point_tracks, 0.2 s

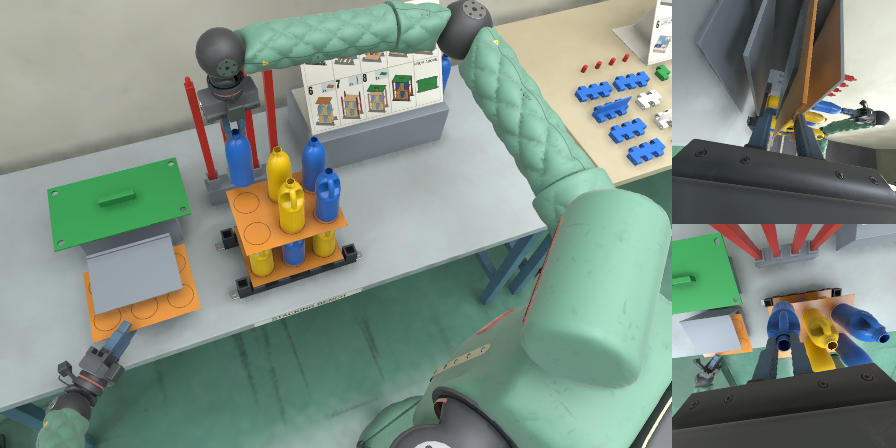R -215 -196 1112, -4 53 85, 90 -35 26, 18. L -486 247 1218, 41 -77 50, 4 -53 -85, 30. Base. Camera 1997, 4 -53 -85
0: (226.5, 88.9, 1.011)
1: (225.5, 133.7, 1.107)
2: (242.6, 128.2, 1.117)
10: (94.0, 375.6, 1.158)
11: (123.5, 324.8, 1.196)
12: (129.9, 332.5, 1.239)
base: (0.000, 0.000, 0.000)

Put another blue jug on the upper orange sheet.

0: (227.4, 109.7, 1.008)
1: (230.8, 151.7, 1.107)
2: (239.3, 148.0, 1.113)
10: (94.0, 375.5, 1.157)
11: (123.6, 324.7, 1.196)
12: (129.9, 332.4, 1.238)
